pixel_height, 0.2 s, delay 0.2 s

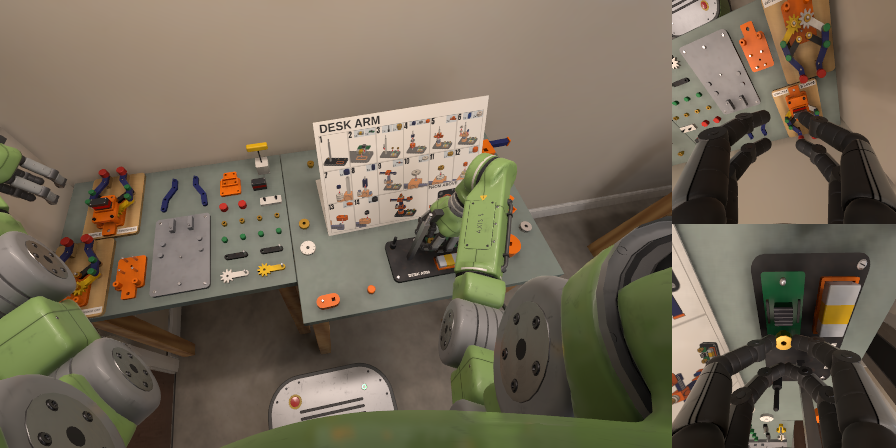R 229 737 367, -25 97 -5, 20 0 -98, 13, tips 19 -14 146, 18 15 145, -18 5 145, -18 -4 146. L -579 529 375, 3 99 16, -99 0 16, 30, tips 18 23 147, 18 -23 146, -18 -22 146, -18 23 147. Base. Camera 783, 0 87 49, 100 0 0

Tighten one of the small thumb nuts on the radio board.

R425239046500508500487t500531481i500458472m500459467r500541466 L042189254500500500501t500500500i500499500m500500500r500500500 B500500500
